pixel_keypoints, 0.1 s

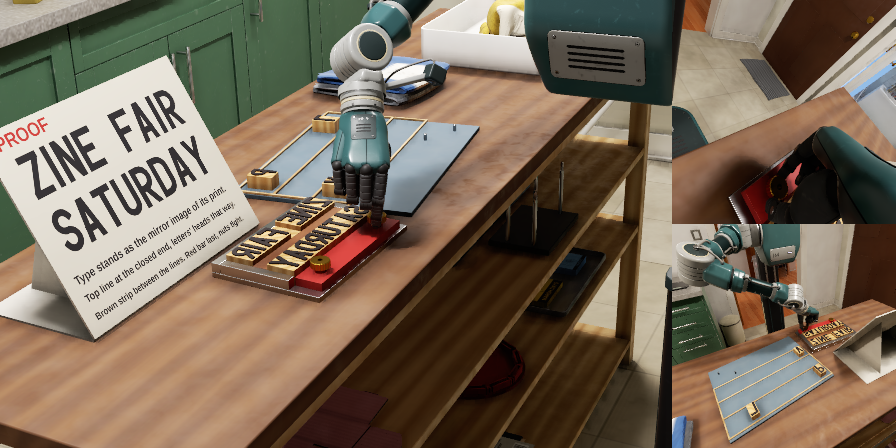R 55 -14 1532, 4 91 41, -4 41 -91, 13, tips 15 25 124, 15 64 126, 7 43 74, -10 40 66, -21 39 60. Base. Camera 664, -5 -91 -41

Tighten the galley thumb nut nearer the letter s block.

R536360500540479497539488505t501518495i503482494m500500497r500500497l500500497 B500500500
